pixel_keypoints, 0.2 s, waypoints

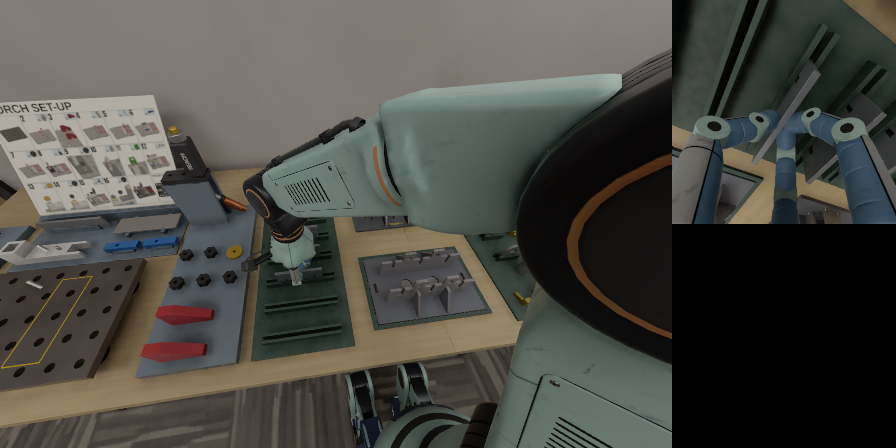R -89 109 534, 0 64 77, -13 -76 63, 1, tips 0 -13 144, 8 4 142, -2 4 144. Base. Camera 536, 0 -64 -77

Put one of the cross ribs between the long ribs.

R454523496462579483462555510t500523485i475486479m528481471 B500500500
